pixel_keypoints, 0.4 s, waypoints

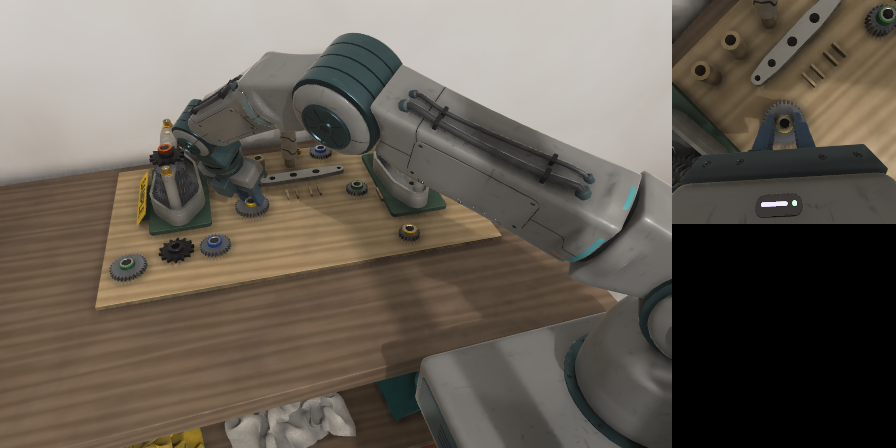R -167 -55 962, 20 44 88, 89 28 -35, 26. Base. Camera 613, -1 -77 -64

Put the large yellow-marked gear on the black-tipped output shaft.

R451311462463371463472374472 B500500500
